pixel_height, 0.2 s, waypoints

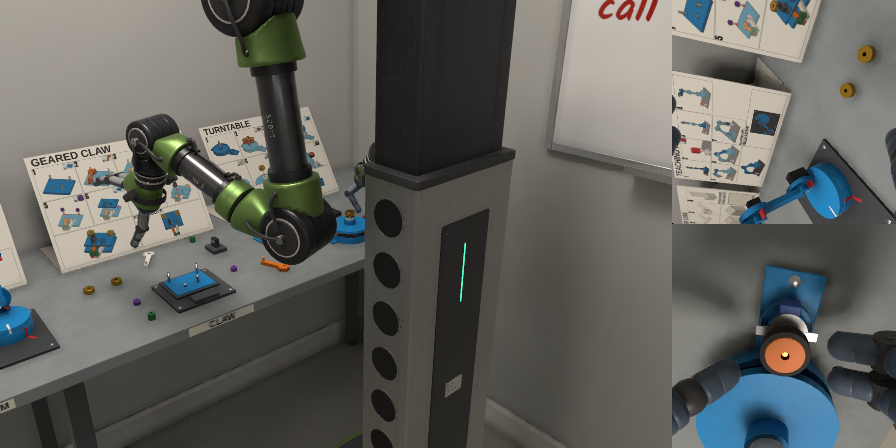R 86 647 1573, 0 100 0, 82 0 -57, 49, tips 0 -34 130, 12 32 131, -12 32 132. L -464 470 1177, -68 56 47, 46 83 -32, 126, tips 0 75 145, 12 -74 147, -12 -74 147. Base. Camera 692, 0 39 92, 100 1 0

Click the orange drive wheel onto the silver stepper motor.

R368206069500500500521t500487514i500512514m500512514 B500500500
